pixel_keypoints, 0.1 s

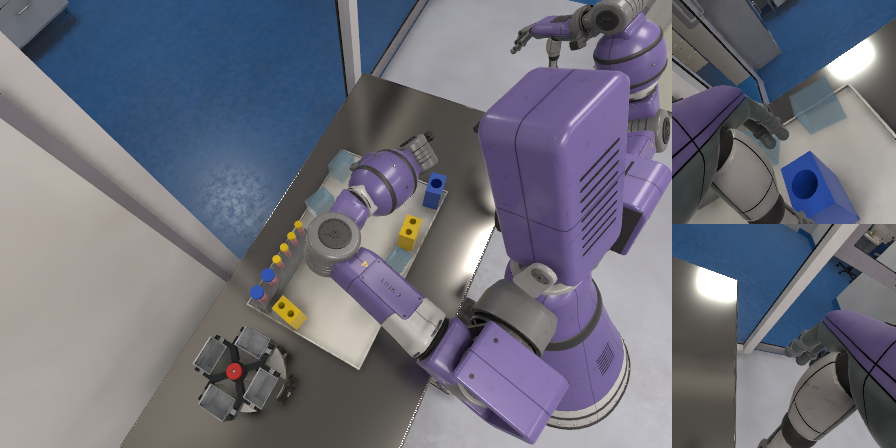R 487 -400 943, 11 40 91, -56 -73 39, 96, tips 15 -12 123, 21 106 124, 4 106 125, -12 107 122. L 106 -118 1023, 11 40 91, 89 38 -27, 79, tips 15 0 124, 24 -94 126, 6 -93 125, -10 -40 65. Base. Camera 1030, -11 -40 -91

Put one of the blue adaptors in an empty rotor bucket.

Rt500500500i500500500m500500500r500500500 L538397505554444506523425504t500500500i500501500m500500500r500500500
